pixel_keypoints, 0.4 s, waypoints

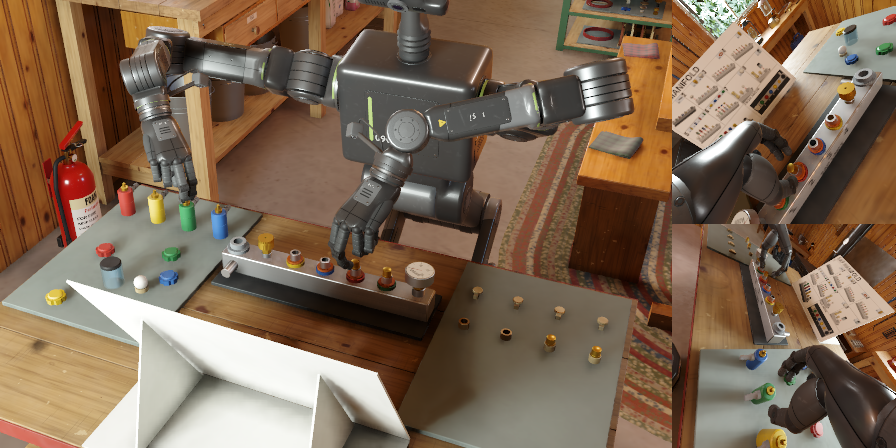R -292 -67 1536, 1 83 55, 46 49 -74, 43, tips 15 18 124, 24 75 125, 6 75 125, -10 40 66, -22 39 59. L 32 50 1360, 0 83 55, 70 -39 59, 30, tips 15 -24 124, 24 -69 125, 6 -69 125, -10 -40 66, -21 -39 59. Base. Camera 896, 0 -83 -56

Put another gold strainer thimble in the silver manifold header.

R338361500t500499500i500500500m500500500l500500500 L563437466571522469549543466t500500500i500500500m500499500r500500500l500500500 B500500500
